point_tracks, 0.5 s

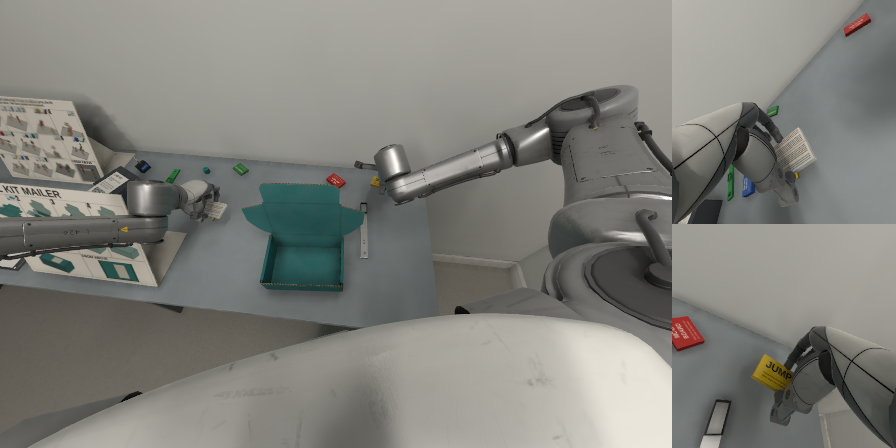R 169 -138 796, 1 51 86, 40 -79 46, 21, tips 15 24 122, 17 74 123, 7 48 68, -11 47 60. L -407 -51 746, -14 47 87, -22 84 -49, 31, tips 14 -18 125, 17 -83 126, 7 -48 68, -11 -47 60. Base. Head -13 58. Camera 704, 0 -53 -85
0: (390.2, 157.4, 0.693)
1: (381.7, 187.7, 0.787)
2: (385.2, 179.3, 0.806)
3: (0.015, 0.024, 0.122)
4: (0.017, 0.074, 0.123)
5: (0.007, 0.048, 0.068)
6: (-0.011, 0.047, 0.060)
10: (195.9, 184.7, 0.641)
11: (206.4, 213.9, 0.733)
12: (214.1, 201.1, 0.759)
13: (0.014, -0.018, 0.125)
14: (0.017, -0.083, 0.126)
15: (0.007, -0.048, 0.068)
16: (-0.011, -0.047, 0.060)
base: (0.000, 0.000, 0.000)
head: (-0.234, 1.008)

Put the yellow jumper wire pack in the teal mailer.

0: (393.5, 168.6, 0.654)
1: (385.7, 197.6, 0.751)
2: (385.0, 191.5, 0.764)
3: (0.015, 0.037, 0.119)
4: (0.019, 0.061, 0.119)
10: (206.2, 210.6, 0.588)
11: (217.5, 234.3, 0.688)
12: (226.8, 225.7, 0.703)
13: (0.015, -0.033, 0.122)
14: (0.018, -0.070, 0.123)
